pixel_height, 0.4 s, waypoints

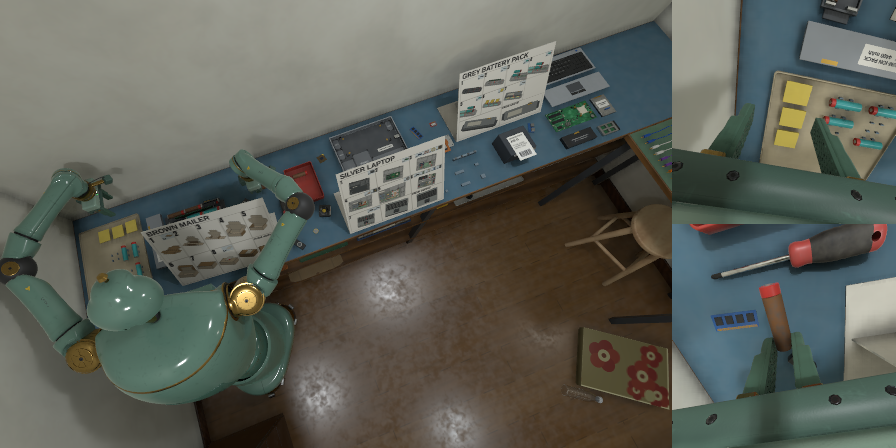R -346 1267 557, 0 100 0, 35 0 -94, 17. L -874 1183 452, 0 100 0, 33 0 -94, 61. Base. Camera 1354, -2 95 30, 100 2 0

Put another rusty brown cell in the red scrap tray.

R286178079500500499492 L109205171 B500500500
